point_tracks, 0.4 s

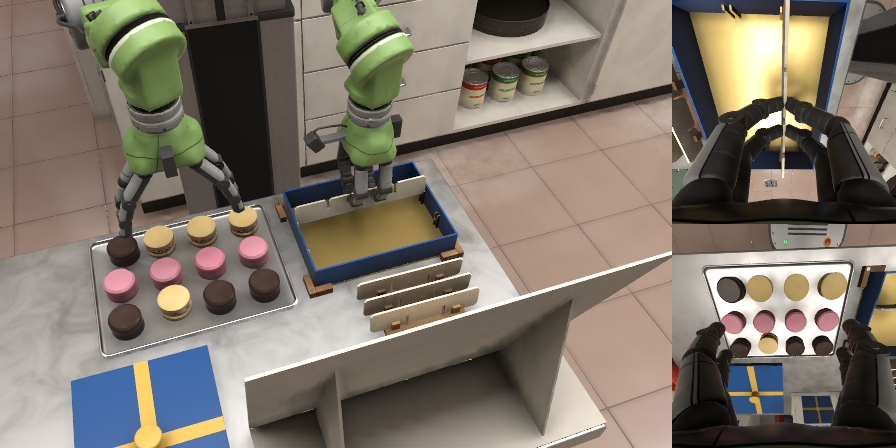R -207 -22 847, -1 67 74, 95 -23 22, 126, tips 18 -74 147, 18 74 147, -18 74 147, -18 -74 147. L 39 -49 970, -3 66 75, -32 -72 61, 0, tips 18 6 146, 18 -6 145, -18 -6 145, -18 6 145. Base. Camera 1630, 1 -67 -75
0: (162.0, 136.8, 0.758)
1: (123.0, 218.7, 0.831)
2: (233.1, 194.1, 0.863)
3: (0.018, -0.074, 0.147)
4: (0.018, 0.074, 0.147)
5: (-0.018, 0.074, 0.147)
6: (-0.018, -0.074, 0.147)
10: (366.4, 130.3, 0.879)
11: (358.6, 186.3, 0.976)
12: (363.2, 195.3, 0.964)
13: (0.018, 0.006, 0.146)
14: (0.018, -0.006, 0.145)
15: (-0.018, -0.006, 0.145)
16: (-0.018, 0.006, 0.145)
base: (0.000, 0.000, 0.000)

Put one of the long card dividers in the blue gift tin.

0: (161.8, 137.0, 0.758)
1: (122.9, 218.9, 0.831)
2: (232.9, 194.2, 0.863)
10: (369.2, 135.0, 0.873)
11: (359.4, 187.2, 0.973)
12: (364.0, 197.0, 0.962)
13: (0.018, -0.015, 0.133)
14: (0.018, 0.026, 0.125)
15: (-0.018, 0.024, 0.126)
16: (-0.018, -0.025, 0.124)
